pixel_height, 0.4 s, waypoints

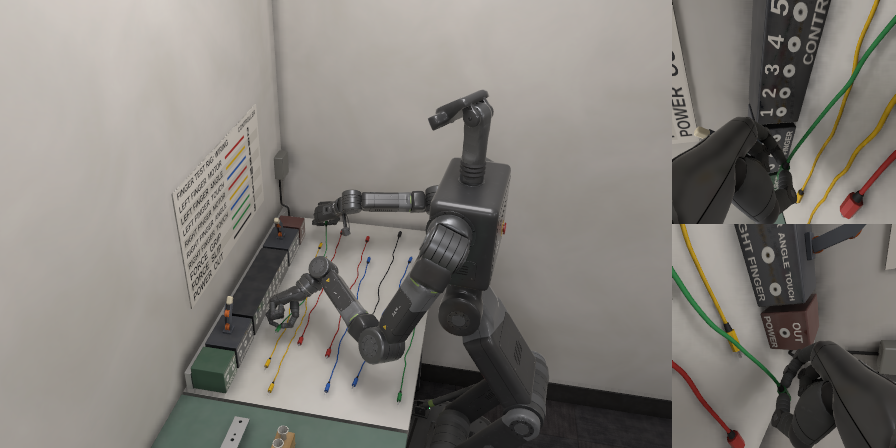R -52 1241 2013, 6 77 64, -100 2 7, 1, tips 17 36 106, 20 58 108, 6 45 62, -10 43 56, -22 42 50. L -186 1243 1425, -21 75 -63, 94 -2 -34, 1, tips 17 -35 107, 18 -57 108, 7 -45 62, -10 -43 55, -22 -42 50. Base. Camera 1296, -1 53 85, 100 1 0

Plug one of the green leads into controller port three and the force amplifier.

R318235054489472483499t502518489i501483488m500500499r500500500l500500500 L272336053496530496499t502489494i502511494m500501501r500500500l500500500 B501499500
